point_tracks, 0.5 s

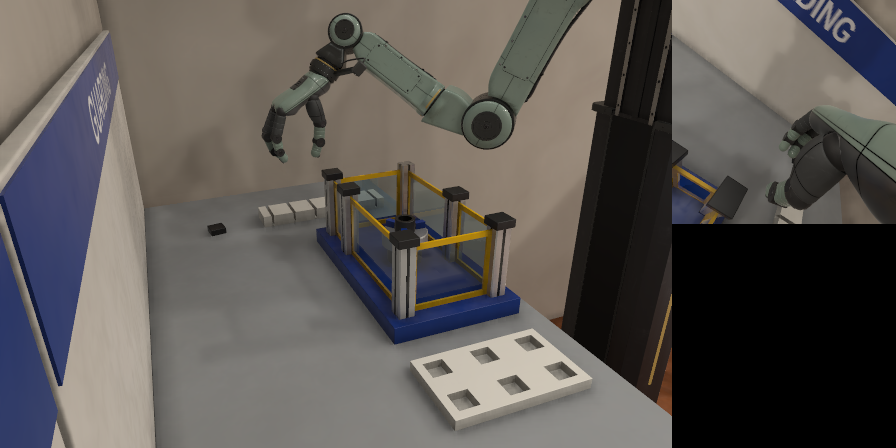R -79 -155 1135, 4 92 40, -94 17 -30, 53, tips 19 20 149, 27 92 150, 6 92 150, -16 93 145. Base. Camera 532, -4 -91 -41
0: (294.3, 94.0, 1.087)
1: (314.1, 148.6, 1.146)
2: (281.6, 152.9, 1.124)
3: (0.019, 0.020, 0.149)
4: (0.027, 0.092, 0.150)
5: (0.006, 0.092, 0.150)
6: (-0.016, 0.093, 0.145)
base: (0.000, 0.000, 0.000)

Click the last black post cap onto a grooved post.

0: (247.3, 93.8, 1.116)
1: (268.5, 146.8, 1.177)
2: (236.5, 151.4, 1.152)
6: (-0.016, 0.092, 0.145)
